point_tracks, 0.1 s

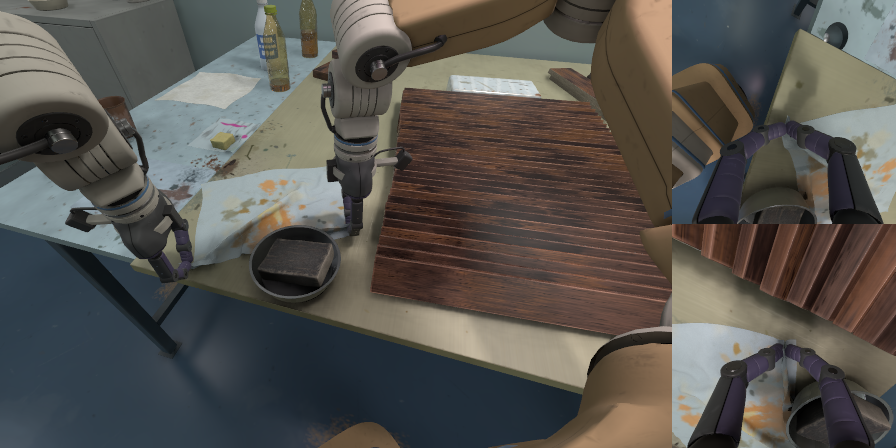R 26 0 531, 0 70 72, 16 71 -69, 0, tips 0 -6 146, 0 7 146. L -235 62 471, 0 57 82, -12 -81 57, 0, tips 0 9 142, 0 -4 141. Camera 1178, 0 -69 -72
0: (353.1, 166.6, 0.445)
1: (348.9, 219.1, 0.538)
2: (351.0, 227.1, 0.525)
3: (0.000, -0.006, 0.146)
4: (0.000, 0.007, 0.146)
10: (145.1, 217.3, 0.372)
11: (185.7, 256.8, 0.476)
12: (183.6, 268.2, 0.465)
13: (0.000, 0.009, 0.142)
14: (0.000, -0.004, 0.141)

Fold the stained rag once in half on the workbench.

0: (353.1, 167.6, 0.447)
1: (348.9, 219.8, 0.540)
2: (351.1, 227.9, 0.526)
3: (0.000, 0.027, 0.122)
4: (0.000, -0.039, 0.109)
10: (145.2, 217.7, 0.374)
11: (185.7, 257.1, 0.478)
12: (183.6, 268.4, 0.466)
13: (0.000, 0.000, 0.139)
14: (0.000, 0.008, 0.136)
